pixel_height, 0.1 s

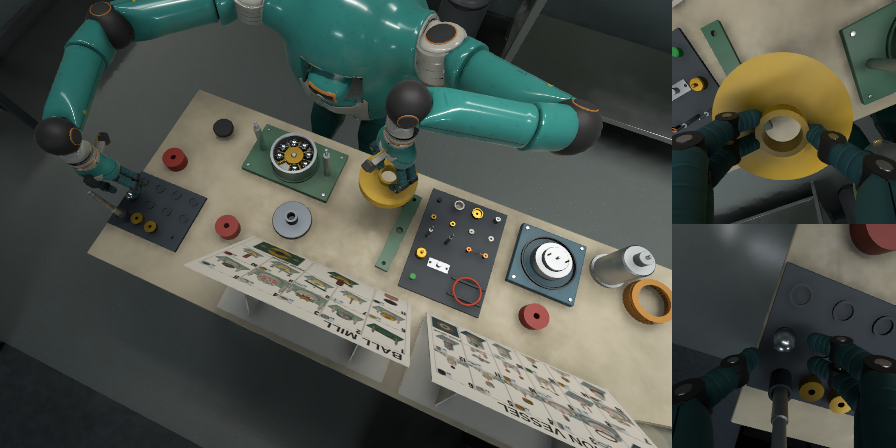R -528 857 402, 0 100 0, 100 0 0, 40, tips 0 -29 146, 12 28 147, -12 28 147. L 115 733 380, 0 100 0, -60 0 80, 36, tips 0 27 145, 12 -26 146, -12 -27 146. Base. Camera 917, 0 94 34, 100 0 0

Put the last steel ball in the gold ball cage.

R126192039500500501501t500500500i500500500m500500500 L388173185500500500485t500476491i500519494m500520493 B500500500
